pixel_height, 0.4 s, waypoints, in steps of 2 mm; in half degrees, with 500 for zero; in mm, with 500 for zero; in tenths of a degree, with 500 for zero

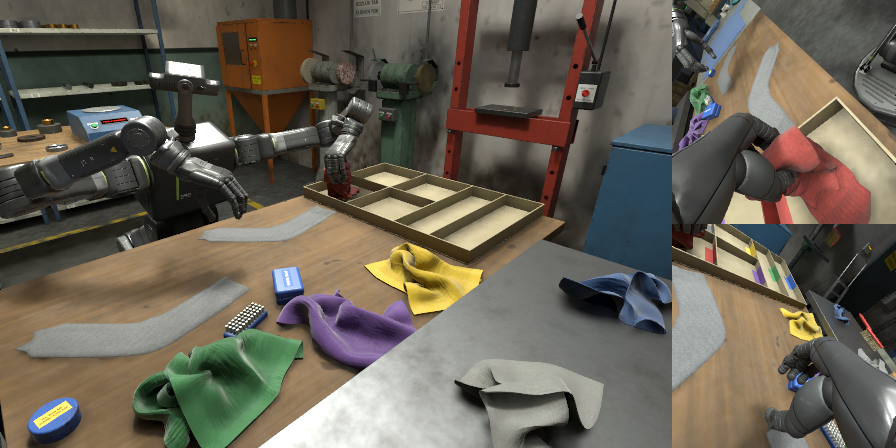R -251 338 802, 14 99 1, 99 -14 10, 45, tips 15 16 124, 21 77 126, 4 77 126, -13 78 122, -28 80 109. L 2 394 1206, 10 99 -6, 74 -3 68, 8, tips 17 -37 123, 22 -61 126, 4 -59 126, -13 -54 122, -27 -54 109. Base. Camera 1272, -1 42 91, 100 2 0

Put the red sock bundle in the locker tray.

R224212467500500500501t500500501i500500500m500500500r500500500l500499500 L344181430491500516492t501472487i498520492m500509496r500502499l500500500 B500500500
